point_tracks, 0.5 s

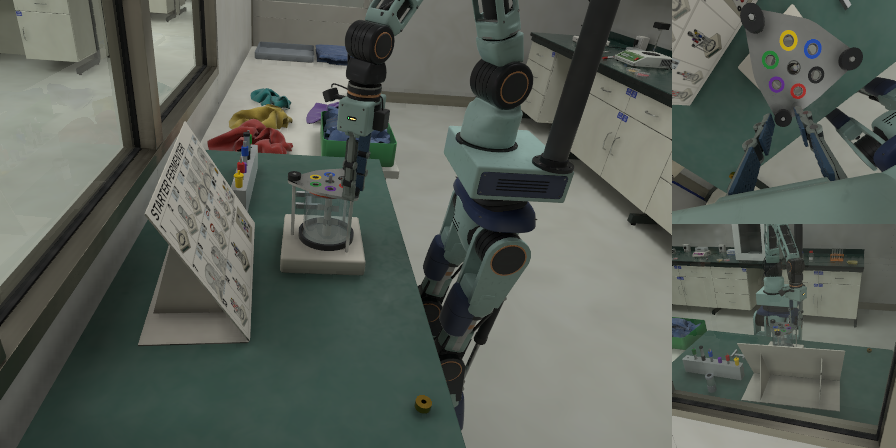R 37 -82 1018, -8 86 50, 43 -42 80, 38. Base. Camera 642, 8 -86 -50
0: (359.2, 127.4, 0.958)
1: (347.4, 188.5, 0.995)
2: (358.6, 178.4, 1.041)
base: (0.000, 0.000, 0.000)

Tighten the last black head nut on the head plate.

0: (358.4, 127.5, 0.958)
1: (361.7, 188.9, 0.999)
2: (343.7, 178.1, 1.037)
